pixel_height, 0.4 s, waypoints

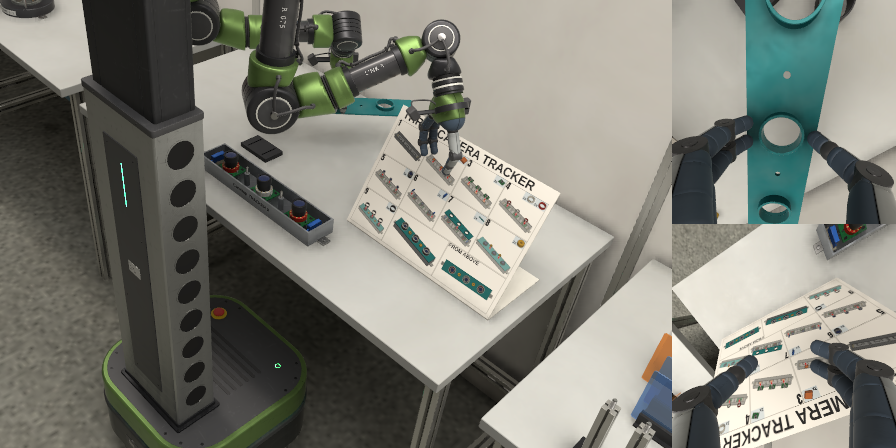R 274 850 1268, 0 100 0, -37 0 93, 57, tips 0 -38 145, 12 37 147, -12 36 146. L 81 987 1717, 0 100 0, -4 0 100, 59, tips 0 34 145, 12 -41 147, -12 -41 147. Base. Camera 1123, 5 63 77, 100 -8 0

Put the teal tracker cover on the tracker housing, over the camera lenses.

R437157273500500500501t500500500i500500501m500500500 L323107140499440496486t500464486i500531493m500532493 B500500500
